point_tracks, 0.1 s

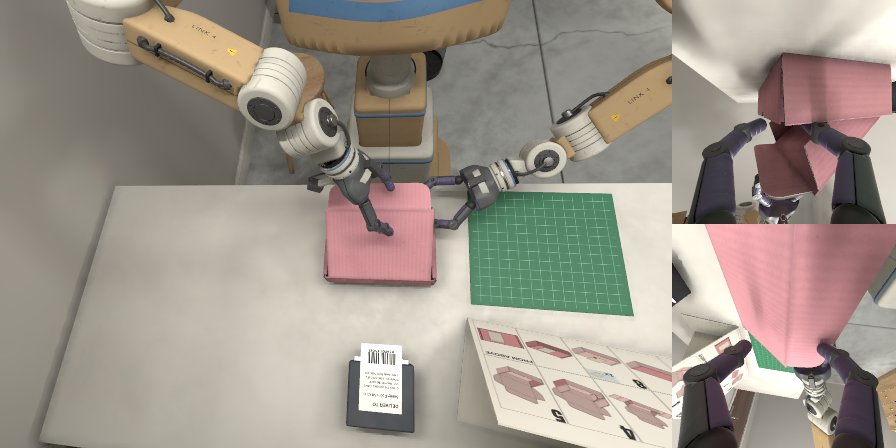R 96 -31 641, 57 42 71, 10 -89 44, 77, tips 0 -46 146, 0 47 147. L 185 -28 734, -84 40 37, 26 89 -37, 40, tips 0 29 146, 0 -28 146. Base. Camera 1573, -15 -34 -93
0: (352.4, 172.4, 0.556)
1: (386.2, 230.0, 0.619)
2: (388.0, 184.1, 0.662)
3: (0.000, -0.046, 0.146)
4: (0.000, 0.047, 0.147)
10: (479.0, 184.7, 0.689)
11: (427.8, 222.6, 0.722)
12: (417.6, 197.5, 0.745)
13: (0.000, 0.029, 0.146)
14: (0.000, -0.028, 0.146)
base: (0.000, 0.000, 0.000)

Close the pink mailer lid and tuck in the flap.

0: (352.7, 173.2, 0.559)
1: (386.0, 232.2, 0.621)
2: (387.8, 183.6, 0.667)
3: (0.000, -0.047, 0.146)
4: (0.000, 0.054, 0.147)
10: (479.2, 185.0, 0.691)
11: (428.2, 223.1, 0.725)
12: (417.8, 197.5, 0.747)
13: (0.000, 0.030, 0.147)
14: (0.000, -0.029, 0.146)
